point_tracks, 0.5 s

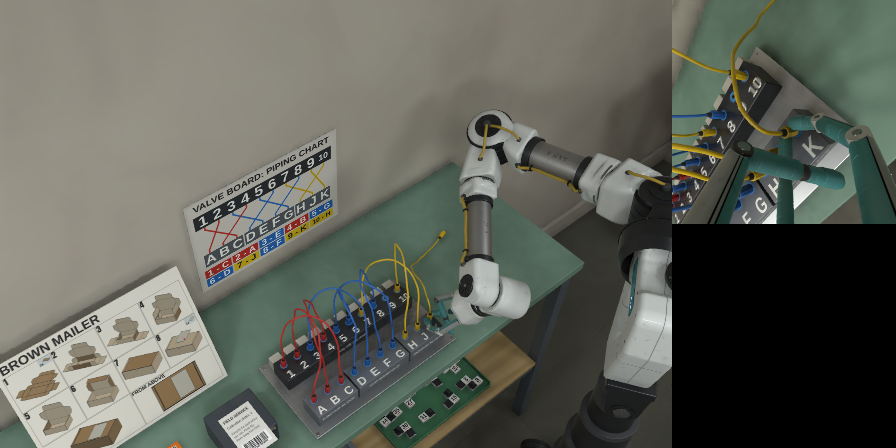R 220 214 1812, -43 22 87, 54 84 5, 38, tips 0 53 154, 11 5 202, -8 7 201. Base. Camera 1565, -2 -67 -74
0: (457.7, 307.1, 1.707)
1: (421.9, 303.3, 1.810)
2: (435.2, 323.9, 1.813)
3: (0.000, 0.053, 0.154)
4: (0.011, 0.005, 0.202)
5: (-0.008, 0.007, 0.201)
base: (0.000, 0.000, 0.000)

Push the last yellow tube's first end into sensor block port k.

0: (457.0, 307.7, 1.710)
1: (421.3, 303.8, 1.814)
2: (434.9, 324.8, 1.817)
3: (0.000, 0.054, 0.155)
4: (-0.011, 0.007, 0.195)
5: (0.012, 0.005, 0.194)
